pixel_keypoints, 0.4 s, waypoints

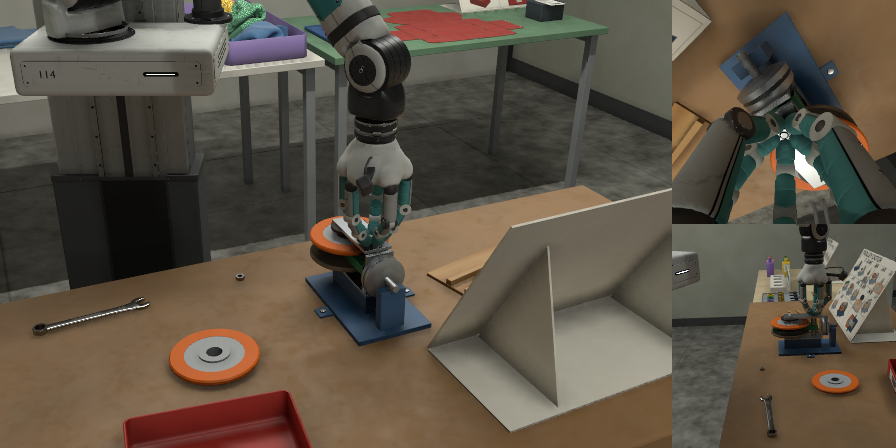R 54 14 1165, -1 90 44, -43 -40 81, 10, tips 0 -13 146, 12 -3 148, 8 11 147, -6 11 147, -12 -2 146. Camera 664, 1 -89 -45

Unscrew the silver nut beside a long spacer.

R538399500542520499529506500t500499500i501500500m501500500r500501500l499500500
